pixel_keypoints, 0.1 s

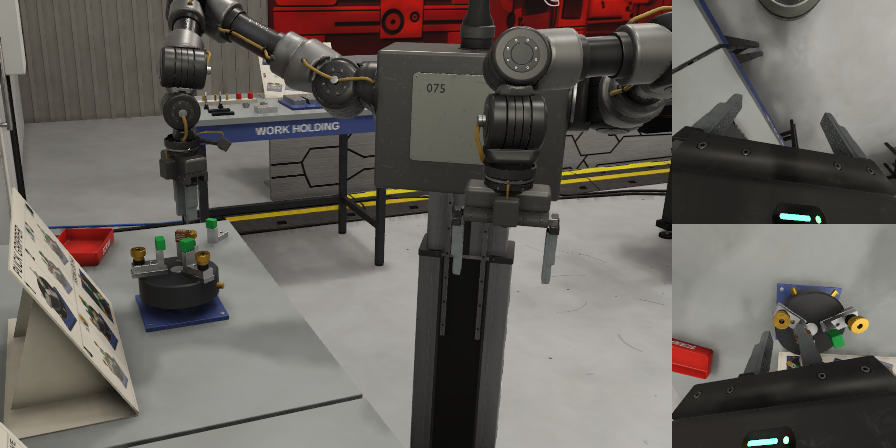R -301 -25 1487, -1 94 33, 62 26 -74, 33. L 230 63 1029, -1 94 33, 97 9 -23, 110. Base. Camera 651, 1 -94 -33

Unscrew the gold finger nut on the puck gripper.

R349408507348488508358498506 L670442500 B500500500
